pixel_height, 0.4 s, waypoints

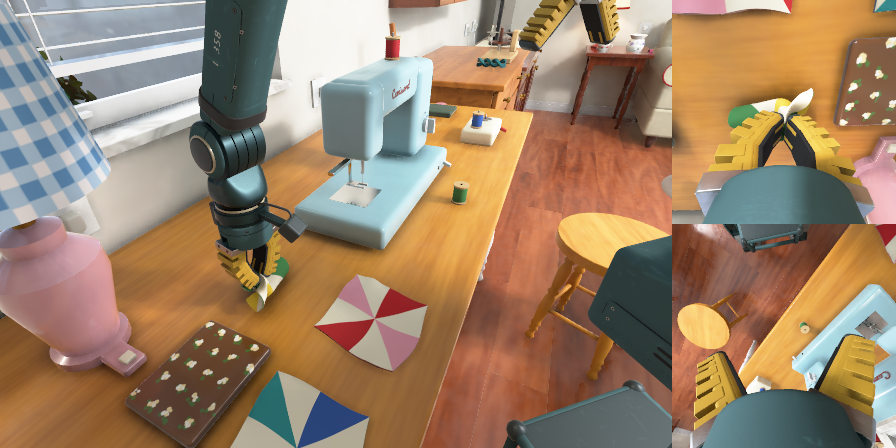R 338 88 603, 0 100 0, -96 0 -28, 87. L -133 348 417, 0 100 0, -65 0 -76, 2. Camera 402, -2 54 84, 100 4 0

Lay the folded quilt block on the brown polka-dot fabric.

R565045314 L198331067500500500502
